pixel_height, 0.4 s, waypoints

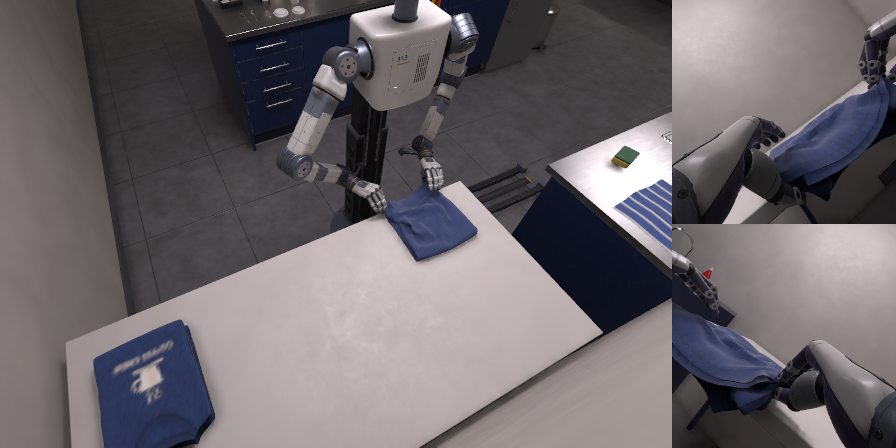R 190 1142 916, 58 65 -50, 49 -76 -42, 2, tips 15 34 126, 22 49 125, 3 52 126, -12 47 122, -28 49 110. L 388 1152 1018, 7 64 -76, -6 77 64, 85, tips 15 3 125, 21 -97 126, 4 -97 125, -13 -97 122, -27 -94 107. Base. Camera 1183, 0 81 59, 100 0 0

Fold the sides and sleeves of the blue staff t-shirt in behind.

R383205041500500500498t501521493i498491496m501495497r500501500l500500500 L428185042500500500494t500496500i500503500m500503500r500504500l499499500 B500500500
